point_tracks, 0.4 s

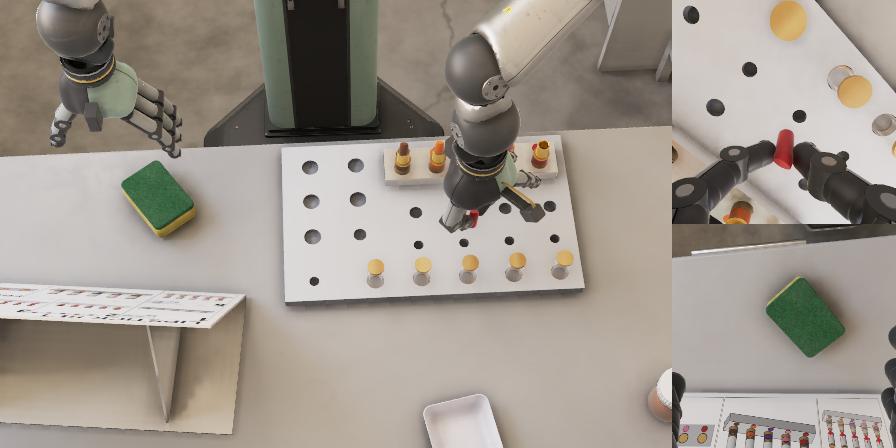R -280 -113 1391, 2 46 89, 100 -3 0, 126, tips 0 -75 145, 23 74 147, 0 74 147, -23 74 147. L 180 -14 1431, 6 43 90, -74 62 -25, 8, tips 0 14 144, 23 -90 139, 0 -12 146, -23 -93 137. Base. Camera 2255, -2 -46 -89
0: (94.8, 80.4, 1.284)
1: (57.8, 136.4, 1.391)
2: (172.4, 132.5, 1.391)
3: (0.000, -0.075, 0.145)
4: (0.023, 0.074, 0.147)
5: (0.000, 0.074, 0.147)
6: (-0.023, 0.074, 0.147)
10: (478.3, 169.0, 1.323)
11: (465.0, 218.9, 1.428)
12: (480.3, 205.5, 1.435)
13: (0.000, 0.014, 0.144)
14: (0.023, -0.090, 0.139)
15: (0.000, -0.012, 0.146)
16: (-0.023, -0.093, 0.137)
base: (0.000, 0.000, 0.000)

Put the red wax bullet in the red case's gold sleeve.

0: (95.0, 79.8, 1.284)
1: (58.0, 136.0, 1.391)
2: (172.6, 132.0, 1.391)
10: (523.3, 108.3, 1.312)
11: (508.9, 160.9, 1.418)
12: (520.0, 151.9, 1.423)
13: (0.000, 0.009, 0.143)
14: (0.023, -0.086, 0.141)
15: (0.000, -0.006, 0.144)
16: (-0.023, -0.089, 0.139)
